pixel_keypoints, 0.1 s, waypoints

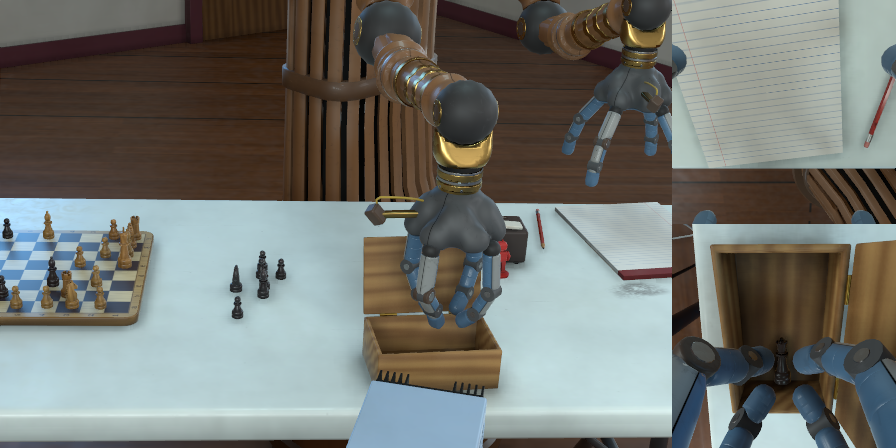R 152 117 1534, -4 92 39, 59 -29 75, 30, tips 0 -25 179, 24 0 179, 0 25 179, -25 0 179. L 514 -112 2007, -4 91 41, -65 28 -70, 195, tips 0 110 179, 110 0 179, 0 -110 179, -110 0 179. Camera 811, 4 -91 -40

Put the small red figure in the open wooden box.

R624467495605599494626577498t500495500i506500500m500506500r494500500 L793309500754427500811385500
